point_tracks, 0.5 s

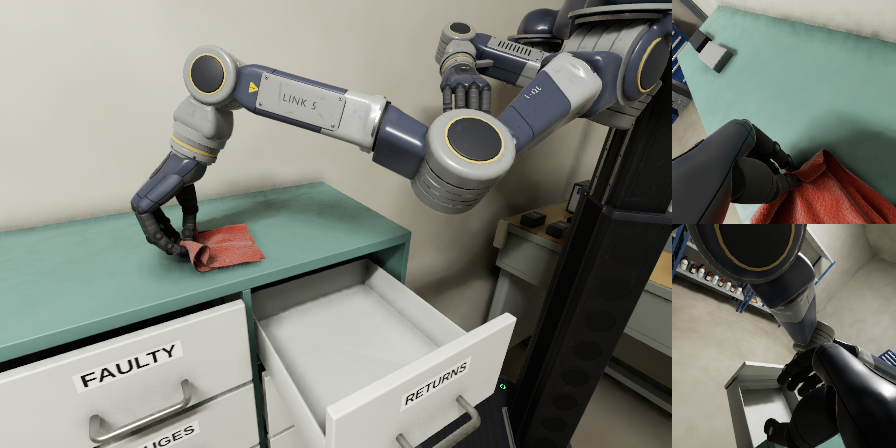R 231 -145 594, -6 99 8, -9 8 -99, 41, tips 15 19 124, 21 75 125, 4 75 125, -13 75 122, -28 77 109. L -225 27 507, 13 88 46, 95 -25 19, 0, tips 16 -42 125, 23 -55 127, 2 -50 126, -13 -47 121, -28 -49 109. Camera 1285, 3 -91 -42
0: (474.7, 68.1, 0.584)
1: (463.3, 142.2, 0.625)
2: (473.7, 136.4, 0.564)
3: (0.015, 0.019, 0.124)
4: (0.021, 0.075, 0.125)
5: (0.004, 0.075, 0.125)
6: (-0.013, 0.075, 0.122)
7: (-0.028, 0.077, 0.109)
10: (152.3, 163.3, 0.452)
11: (190.2, 239.2, 0.509)
12: (176.2, 242.6, 0.505)
13: (0.016, -0.042, 0.125)
14: (0.023, -0.055, 0.127)
15: (0.002, -0.050, 0.126)
16: (-0.013, -0.047, 0.121)
17: (-0.028, -0.049, 0.109)

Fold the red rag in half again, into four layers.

0: (474.8, 68.1, 0.584)
1: (463.4, 142.2, 0.624)
2: (473.7, 136.4, 0.564)
4: (0.021, 0.074, 0.125)
5: (0.004, 0.074, 0.125)
10: (198.1, 117.5, 0.453)
11: (215.0, 202.0, 0.505)
12: (201.0, 201.7, 0.503)
13: (0.020, -0.079, 0.105)
14: (0.019, -0.032, 0.116)
15: (0.004, -0.040, 0.120)
16: (-0.013, -0.047, 0.122)
